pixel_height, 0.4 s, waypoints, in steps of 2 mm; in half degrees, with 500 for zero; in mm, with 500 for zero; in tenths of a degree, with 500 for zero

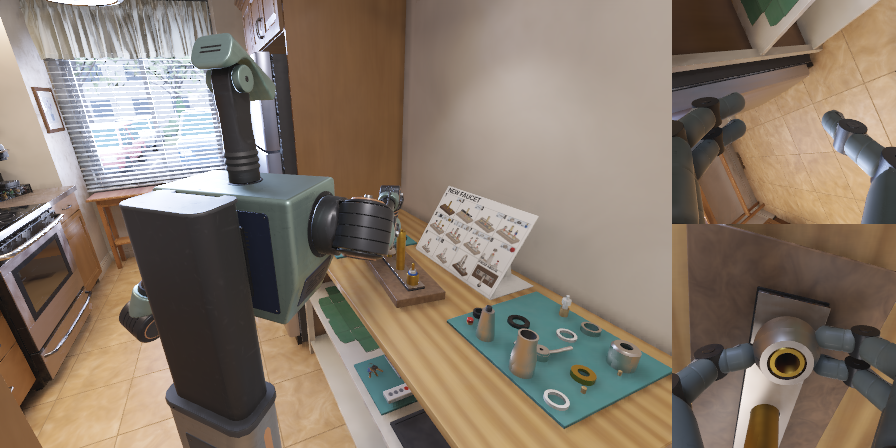R 183 577 1138, 1 100 1, 87 -1 49, 40, tips 0 -28 129, 12 29 131, -12 28 131. L -314 683 1125, 17 72 68, -22 70 -68, 60, tips 0 39 145, 12 -38 147, -12 -38 146. Base. Camera 1498, -2 37 93, 100 5 0

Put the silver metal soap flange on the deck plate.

R389253457500500500485t500509496i500493498m500493498 L266283404499500500500t500500500i500500500m500500500 B500500500
